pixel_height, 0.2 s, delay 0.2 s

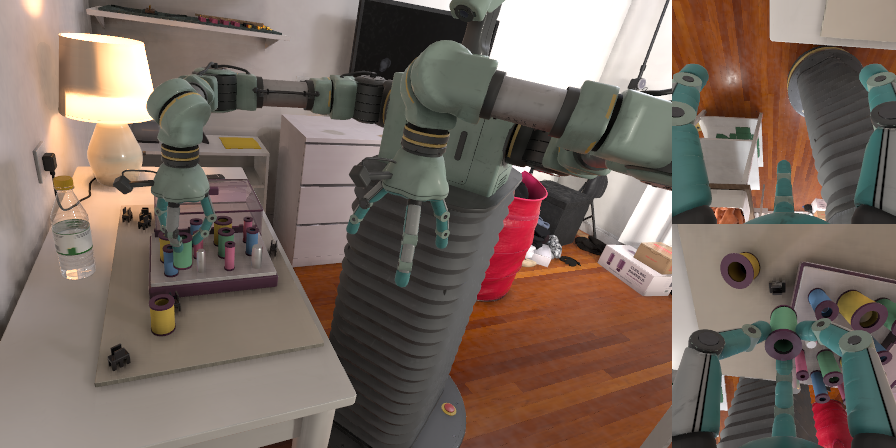R -231 396 651, -1 100 -1, -3 1 100, 28, tips 0 -22 146, 19 11 146, -19 11 146. L 136 285 523, 0 100 0, -82 0 57, 142, tips 0 82 147, 71 -41 147, -71 -41 147. Base. Camera 553, 6 45 89, 99 -14 0

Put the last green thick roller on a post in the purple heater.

R199220168500496499486t500513494i485491492m516490491 L398245268500500500500
